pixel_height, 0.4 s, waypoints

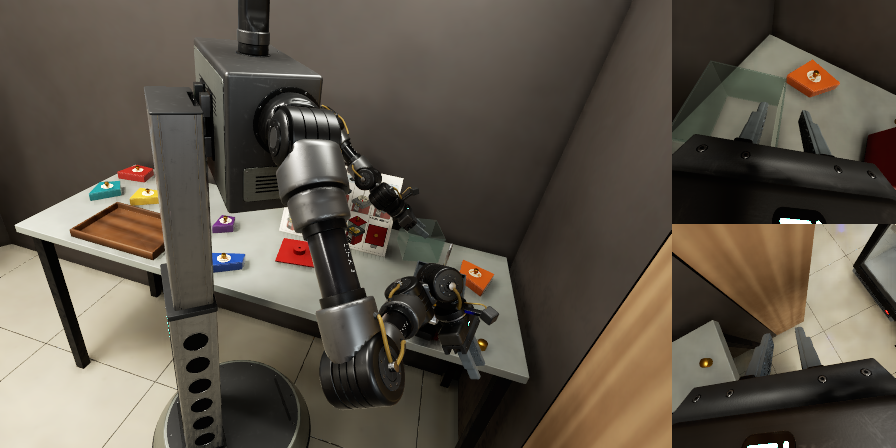R 384 650 542, 53 78 -33, -53 0 -85, 32. L 403 702 1163, 82 57 2, 2 0 -100, 44. Base. Camera 841, 7 52 85, 99 -13 0

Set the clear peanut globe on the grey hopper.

R475365191 L423231133500499500500 B500500500
